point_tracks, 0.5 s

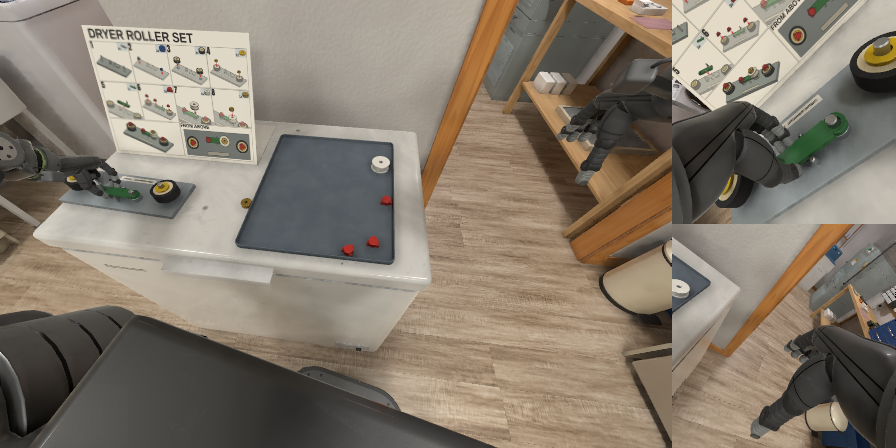R 337 -99 352, 0 59 80, 30 -77 57, 81, tips 13 -10 103, 18 89 104, 3 89 105, -11 90 102, -24 88 86. L -544 -85 599, 0 59 81, -15 80 -59, 20, tips 12 -21 105, 19 -54 106, 6 -54 105, -9 -36 47, -18 -35 42. Base. Camera 1318, 0 -59 -81
0: (664.2, 57.0, 0.256)
1: (583.4, 176.6, 0.324)
2: (566.1, 132.9, 0.381)
3: (0.013, -0.010, 0.103)
4: (0.018, 0.089, 0.104)
5: (0.003, 0.089, 0.105)
6: (-0.011, 0.090, 0.102)
7: (-0.024, 0.088, 0.086)
10: (64.7, 145.6, 0.503)
11: (102.7, 193.7, 0.588)
12: (114.0, 181.9, 0.611)
13: (0.012, -0.021, 0.105)
14: (0.019, -0.054, 0.106)
15: (0.006, -0.054, 0.105)
16: (-0.009, -0.036, 0.047)
17: (-0.018, -0.035, 0.042)
base: (0.000, 0.000, 0.000)

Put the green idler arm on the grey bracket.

0: (664.0, 56.9, 0.256)
1: (583.1, 176.5, 0.324)
2: (565.8, 132.8, 0.381)
10: (60.2, 138.5, 0.481)
11: (99.8, 189.7, 0.565)
12: (112.8, 177.1, 0.590)
13: (0.012, -0.020, 0.105)
14: (0.020, -0.055, 0.106)
15: (0.006, -0.055, 0.105)
